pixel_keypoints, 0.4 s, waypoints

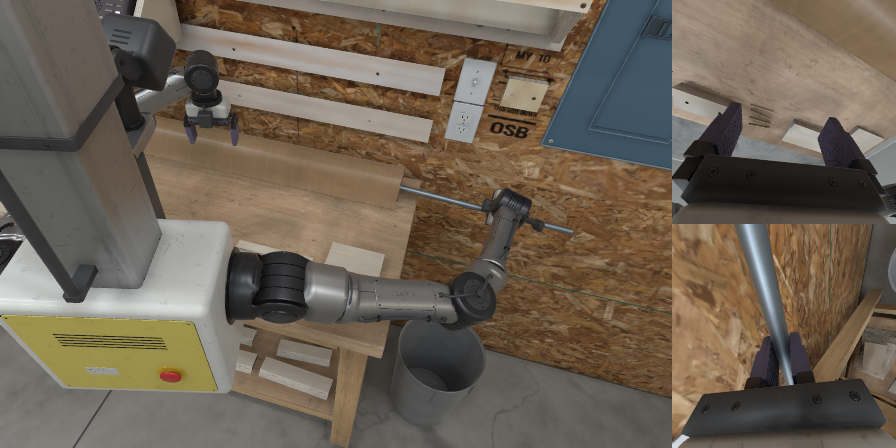R 452 -35 1244, 13 5 99, -27 96 -1, 17. L -305 -218 1092, -5 69 72, 100 4 2, 94. Base. Camera 882, 5 -69 -72

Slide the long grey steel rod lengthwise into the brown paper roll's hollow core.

R607448511604451510602461510 L370304500 B500500500
